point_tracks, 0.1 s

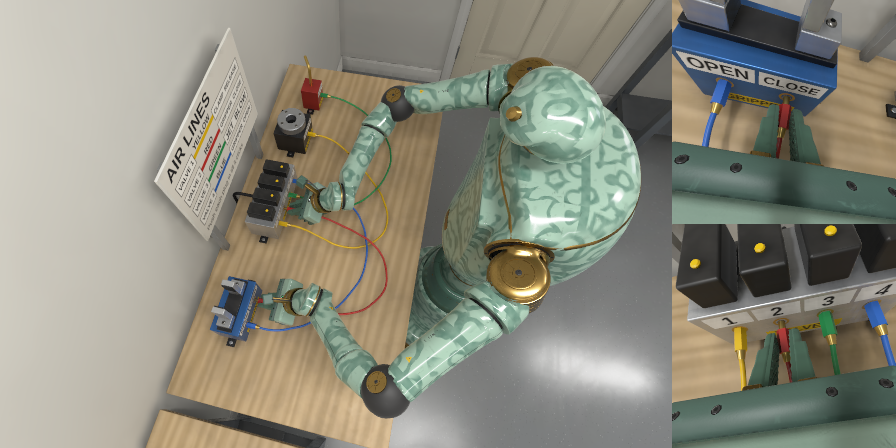R -130 -46 1220, -69 13 72, 21 -90 37, 13. L -196 213 1107, -70 12 70, 22 -90 38, 13. Base. Camera 1147, -4 -41 -91
0: (318.1, 201.1, 1.134)
1: (290.8, 212.8, 1.214)
2: (293.5, 203.1, 1.226)
10: (291.2, 300.8, 1.023)
11: (265.5, 294.5, 1.113)
12: (262.0, 306.3, 1.100)
base: (0.000, 0.000, 0.000)

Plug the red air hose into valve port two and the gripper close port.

0: (313.6, 200.0, 1.136)
1: (287.2, 209.8, 1.218)
2: (288.9, 203.9, 1.226)
10: (286.0, 299.6, 1.024)
11: (260.1, 295.6, 1.112)
12: (257.9, 302.8, 1.104)
